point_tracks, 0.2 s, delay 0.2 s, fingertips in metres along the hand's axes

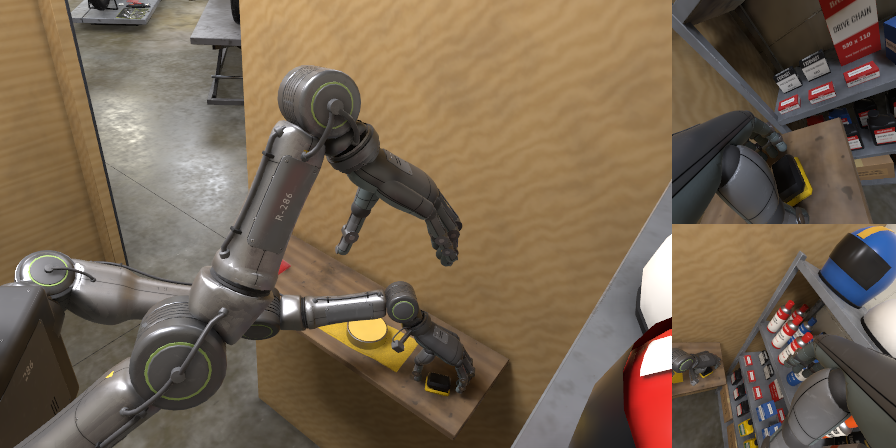R 79 29 733, -6 81 59, 99 -1 11, 114, tips 18 -13 147, 25 124 148, 5 125 149, -15 125 145, -33 123 122. L 252 383 1286, 0 82 58, -96 -16 22, 83, tips 18 -6 148, 25 -106 149, 4 -106 149, -15 -107 145, -33 -107 130. Camera 1081, 6 -81 -59
0: (403.2, 168.8, 0.662)
1: (343.8, 244.3, 0.725)
2: (438.4, 242.9, 0.740)
3 thumb: (0.018, -0.013, 0.147)
4 index: (0.025, 0.124, 0.148)
5 middle: (0.005, 0.125, 0.149)
6 ring: (-0.015, 0.125, 0.145)
7 little: (-0.033, 0.123, 0.122)
10: (444.3, 346.3, 1.217)
11: (417.2, 375.0, 1.298)
12: (459.4, 384.6, 1.275)
13 thumb: (0.018, -0.006, 0.148)
14 index: (0.025, -0.106, 0.149)
15 middle: (0.004, -0.106, 0.149)
16 ring: (-0.015, -0.107, 0.145)
17 little: (-0.033, -0.107, 0.130)

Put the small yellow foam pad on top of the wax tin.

0: (403.6, 169.1, 0.662)
1: (344.1, 244.6, 0.725)
2: (438.7, 243.3, 0.740)
10: (444.6, 346.2, 1.217)
11: (420.8, 375.7, 1.296)
12: (456.4, 383.8, 1.277)
13 thumb: (0.018, -0.015, 0.148)
14 index: (0.025, -0.097, 0.149)
15 middle: (0.004, -0.097, 0.149)
16 ring: (-0.015, -0.098, 0.145)
17 little: (-0.033, -0.099, 0.130)
